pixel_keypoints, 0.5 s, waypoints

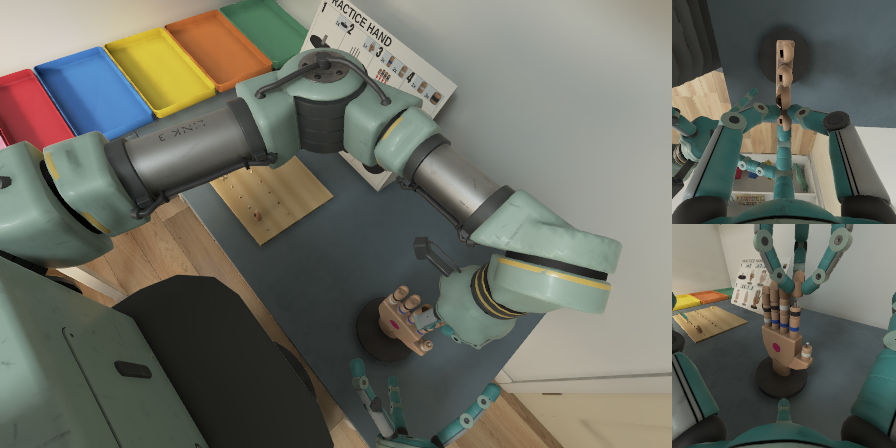R 119 224 496, 16 -87 47, 79 40 46, 142, tips 0 -109 127, 96 55 129, -96 55 129. L 155 143 480, -12 46 88, 28 -83 47, 11, tips 0 13 146, 11 -7 146, -13 -7 147. Base. Camera 690, 11 -46 -88

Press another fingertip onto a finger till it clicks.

R571853500537698500608728500t500500500i500500500m500500500 L640611507601631500599651511t500489494i490506494m513509492 B500500500
